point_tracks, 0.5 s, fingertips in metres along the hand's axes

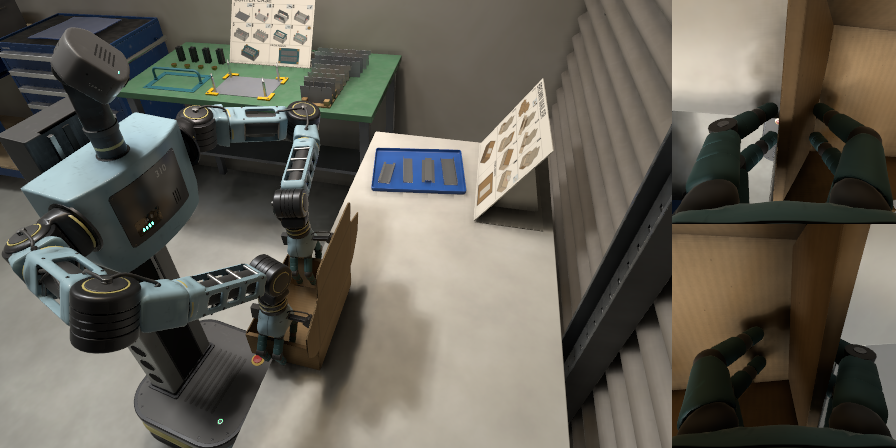R -127 280 993, 2 81 58, -28 56 -78, 40, tips 19 -28 131, 19 28 131, -19 28 131, -19 -29 131. L -67 117 1143, 16 75 65, -22 67 -71, 35, tips 18 38 131, 19 -14 131, -19 -14 131, -19 38 131. Base. Camera 1687, -6 -74 -67
0: (273.5, 309.8, 0.923)
1: (283.9, 336.7, 1.016)
2: (273.6, 357.6, 0.969)
3 thumb: (0.019, -0.028, 0.131)
4 index: (0.019, 0.028, 0.131)
5 middle: (-0.019, 0.028, 0.131)
6 ring: (-0.019, -0.029, 0.131)
10: (299.4, 234.4, 1.066)
11: (306.4, 276.0, 1.124)
12: (312.0, 260.3, 1.163)
13 thumb: (0.018, 0.038, 0.131)
14 index: (0.019, -0.014, 0.131)
15 middle: (-0.019, -0.014, 0.131)
16 ring: (-0.019, 0.038, 0.131)
base: (0.000, 0.000, 0.000)

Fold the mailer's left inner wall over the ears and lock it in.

0: (273.9, 311.6, 0.928)
1: (284.1, 338.7, 1.020)
2: (273.6, 359.8, 0.971)
3 thumb: (0.020, -0.029, 0.131)
4 index: (0.019, 0.029, 0.131)
6 ring: (-0.019, -0.035, 0.133)
10: (300.3, 233.7, 1.067)
11: (307.9, 272.7, 1.132)
12: (311.7, 261.9, 1.159)
13 thumb: (0.018, 0.027, 0.130)
14 index: (0.019, 0.001, 0.125)
15 middle: (-0.019, -0.001, 0.126)
16 ring: (-0.019, 0.022, 0.129)
